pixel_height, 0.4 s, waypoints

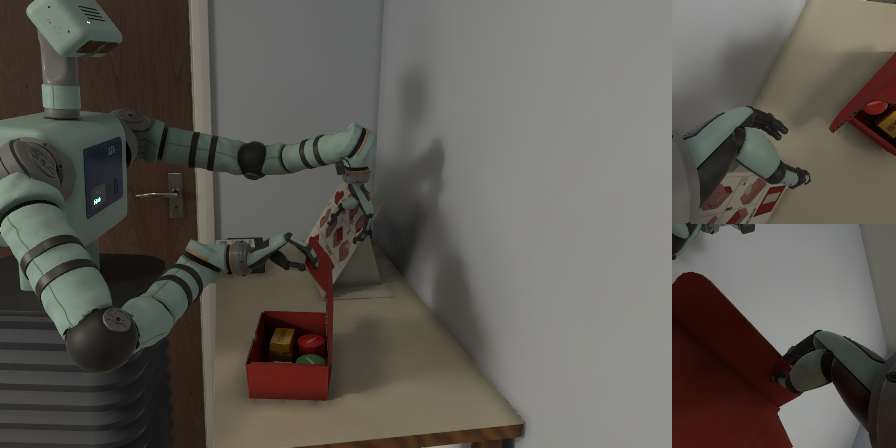R -33 367 974, 87 49 -7, 49 -87 -4, 0, tips 13 35 103, 18 43 105, 5 44 106. L 31 376 1236, -56 83 4, -83 -56 6, 58, tips 13 -4 105, 18 -74 106, 3 -75 105. Base. Camera 610, 1 28 96, 100 -3 0

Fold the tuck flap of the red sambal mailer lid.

R304282208497499461500t504529483i497477488m500485491 L342235232500500500501t500500500i500500500m500500500 B500500500
